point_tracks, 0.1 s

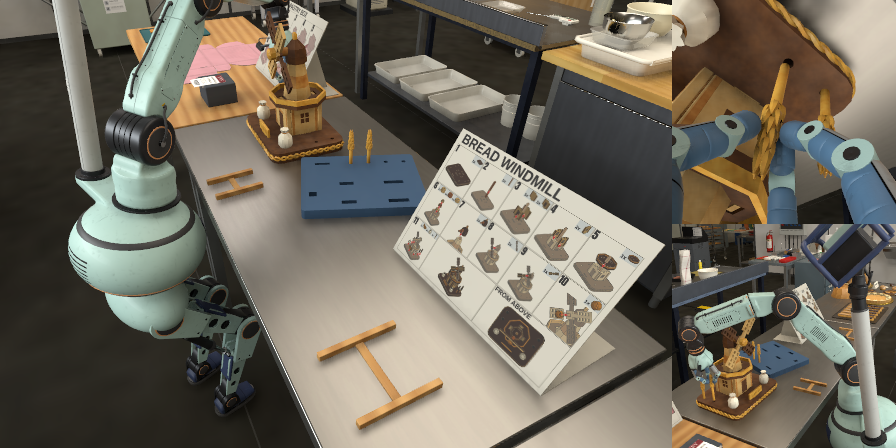R -151 -469 1510, 16 90 40, 83 -34 44, 10, tips 0 -26 146, 6 2 148, -6 2 148. Base. Camera 690, 0 -79 -61
0: (281.2, 40.1, 1.462)
1: (284.7, 80.1, 1.503)
2: (292.7, 78.2, 1.516)
3: (0.000, -0.026, 0.146)
4: (0.006, 0.002, 0.148)
5: (-0.006, 0.002, 0.148)
base: (0.000, 0.000, 0.000)

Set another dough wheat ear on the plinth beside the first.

0: (280.8, 40.8, 1.463)
1: (286.2, 80.3, 1.508)
2: (291.5, 78.9, 1.516)
3: (0.000, -0.025, 0.146)
4: (0.000, 0.000, 0.144)
5: (0.001, 0.000, 0.144)
